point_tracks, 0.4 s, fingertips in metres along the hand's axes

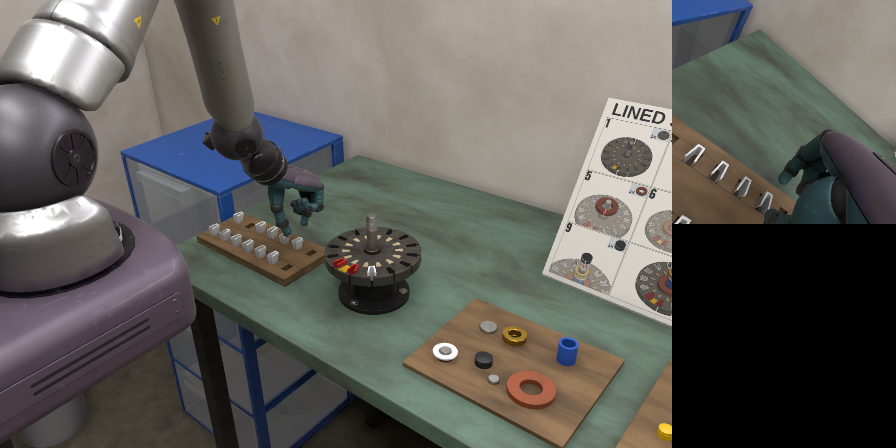R -72 0 1098, 5 88 48, 66 -39 64, 15, tips 15 26 124, 15 68 125, 6 43 74, -10 40 66, -22 39 60. Base. Camera 592, -6 -87 -48
0: (288.4, 160.2, 1.040)
1: (287.4, 226.7, 1.087)
2: (301.3, 219.0, 1.109)
3 thumb: (0.015, 0.026, 0.124)
4 index: (0.015, 0.068, 0.125)
5 middle: (0.006, 0.043, 0.074)
6 ring: (-0.010, 0.040, 0.066)
7 little: (-0.022, 0.039, 0.060)
base: (0.000, 0.000, 0.000)

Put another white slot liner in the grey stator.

0: (288.8, 163.5, 1.044)
1: (288.0, 229.5, 1.091)
2: (301.7, 221.7, 1.113)
7 little: (-0.021, 0.039, 0.060)
